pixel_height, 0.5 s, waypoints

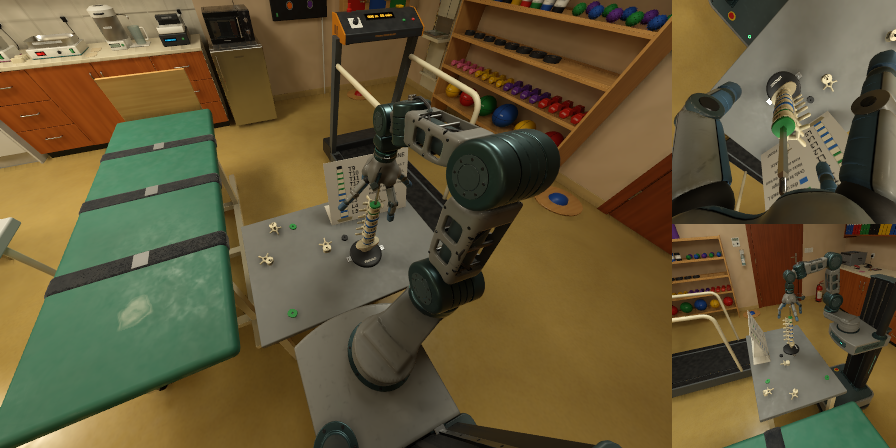R 130 517 515, 0 100 0, -42 0 91, 149, tips 0 -83 158, 124 0 138, 0 84 158, -124 0 138. Base. Head -22 52. Camera 859, 0 78 62, 100 0 0

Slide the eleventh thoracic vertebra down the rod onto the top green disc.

R377175433499491500461t500522499i499500500m500480499r500500500
